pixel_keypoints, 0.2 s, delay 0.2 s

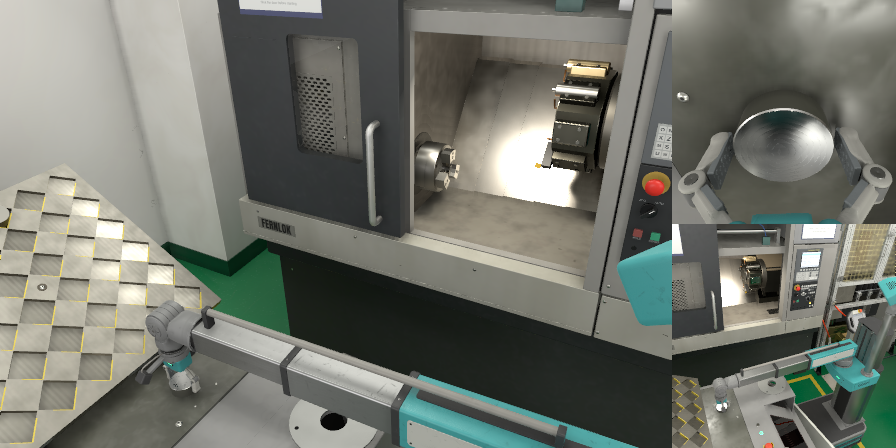R -359 378 1375, 7 86 51, -84 -23 49, 70. Camera 1002, -6 -86 -50

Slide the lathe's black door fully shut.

R335665489
